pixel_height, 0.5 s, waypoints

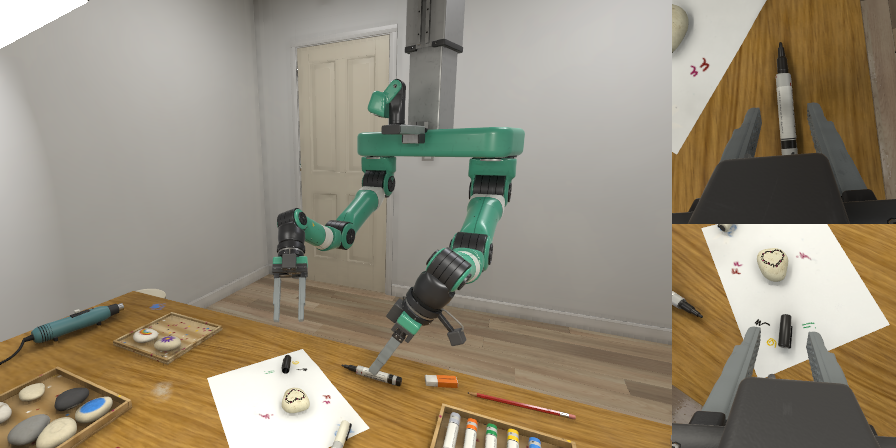R -109 369 731, 2 73 -68, -100 0 -4, 42. L 83 426 643, -46 87 20, 44 3 90, 42. Base. Camera 468, 0 22 98, 100 1 0

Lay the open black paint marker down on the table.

R287286169 L379329111
